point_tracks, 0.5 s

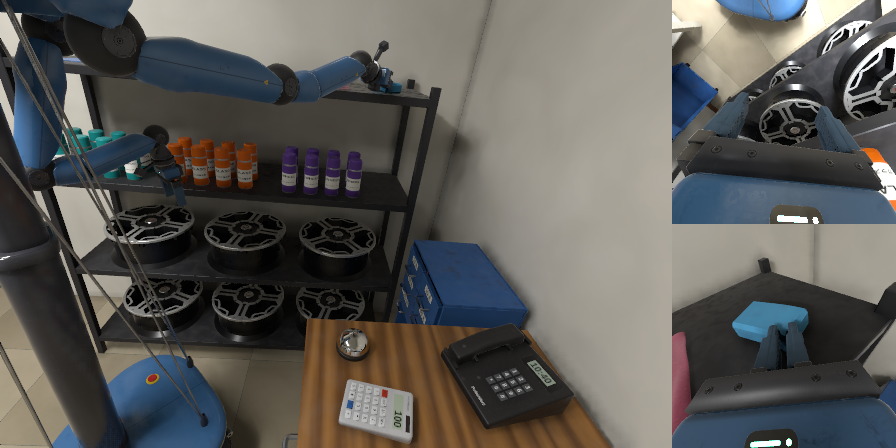R 188 -514 1188, 51 -9 86, 83 33 -46, 14. L -580 -96 1167, 0 83 55, -72 -38 58, 94. Camera 1513, 9 -88 -47
0: (372.9, 73.2, 1.085)
1: (382.1, 82.6, 1.195)
2: (390.3, 83.8, 1.180)
10: (164.7, 165.5, 1.100)
11: (167.8, 191.3, 1.200)
12: (181.4, 201.9, 1.134)

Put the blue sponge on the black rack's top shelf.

0: (373.0, 73.4, 1.086)
1: (377.9, 82.2, 1.205)
2: (394.9, 84.7, 1.173)
10: (164.8, 165.5, 1.101)
11: (168.0, 191.3, 1.200)
12: (181.6, 201.9, 1.134)
